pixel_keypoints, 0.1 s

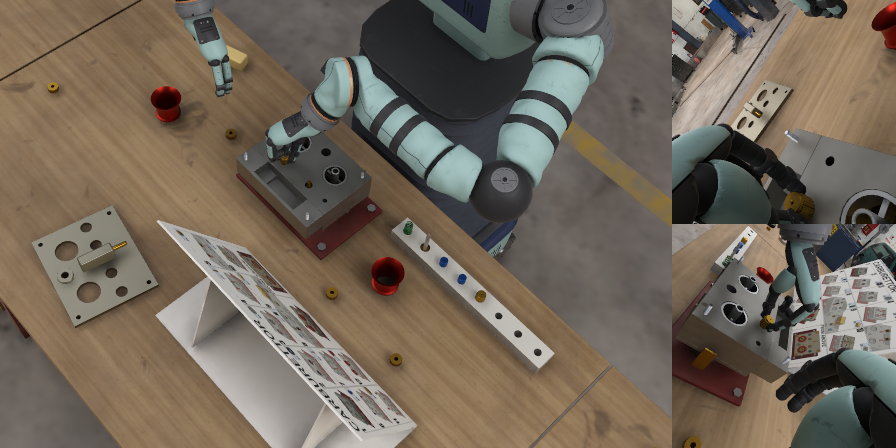R -202 -255 1501, -5 50 86, 38 81 -45, 54, tips 13 6 105, 18 73 105, 3 72 105. L -87 -114 1484, -6 51 86, 94 -26 22, 1, tips 7 -30 105, 19 -49 106, 6 -38 58. Base. Camera 2143, 6 -50 -86

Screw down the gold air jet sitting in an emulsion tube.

R377204500374252501389303499t500500500i500500500m500500500 L449334500453397500443400500t494501499i505500499m500500500 B500500500
